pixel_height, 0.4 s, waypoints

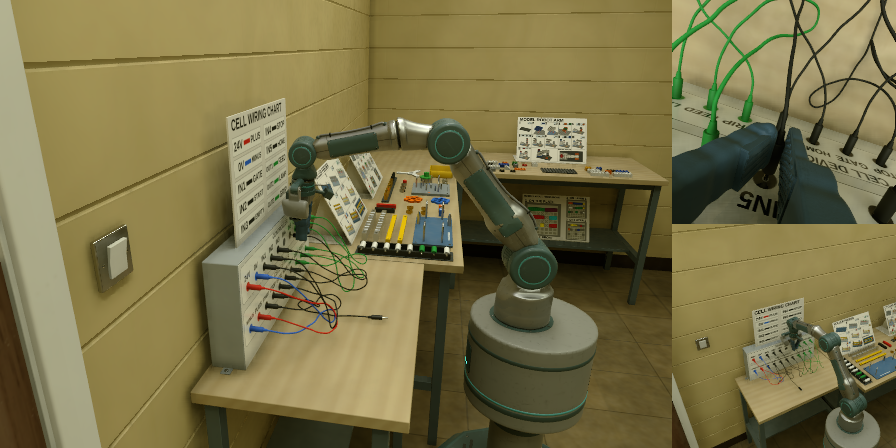R -99 518 1345, -5 100 8, -19 7 -98, 8. Base. Camera 716, 0 34 94, 100 0 0

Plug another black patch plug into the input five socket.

R296235197500500499496 B501500500
